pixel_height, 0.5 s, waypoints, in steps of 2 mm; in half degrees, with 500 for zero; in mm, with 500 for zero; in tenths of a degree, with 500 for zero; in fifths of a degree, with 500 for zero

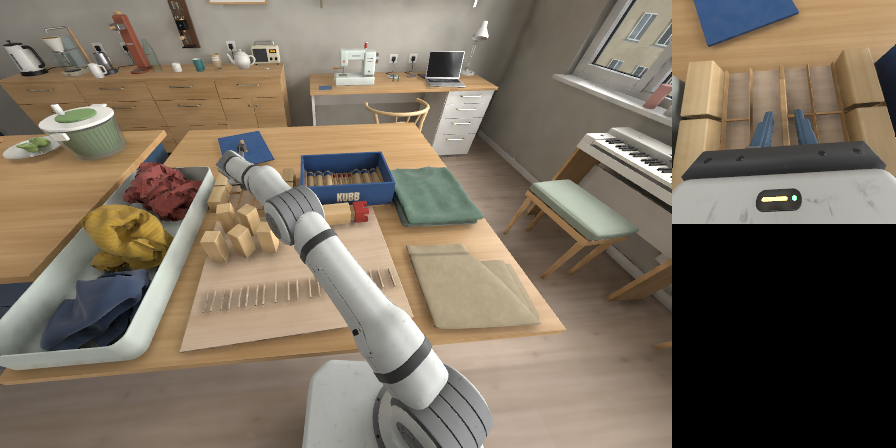R -323 564 769, -5 77 64, 99 -2 10, 30. Base. Head 3 46. Camera 1465, 0 72 70, 100 0 0

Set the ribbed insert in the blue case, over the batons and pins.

R255185438501500501470 B500500500 E500500
